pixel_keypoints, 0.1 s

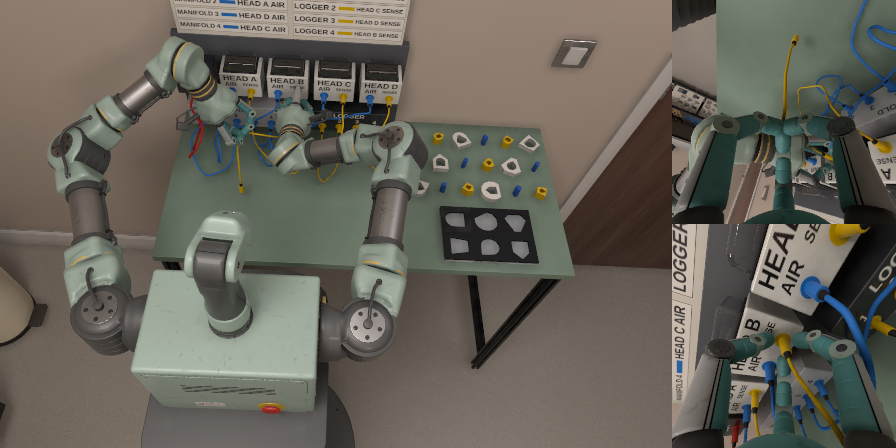R -100 -323 1365, 3 -72 70, -15 69 71, 25, tips 0 -21 146, 17 10 146, -17 10 145. L -218 -206 1235, 38 50 78, -79 -27 56, 0, tips 0 7 134, 7 -4 134, -7 -5 134. Base. Camera 2035, 5 -53 -85

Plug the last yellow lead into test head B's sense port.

R457353500461297495460327504t500494501i510506501m493504501 L378315499401365502411370497t500484486i479512480m520513480 B500500500
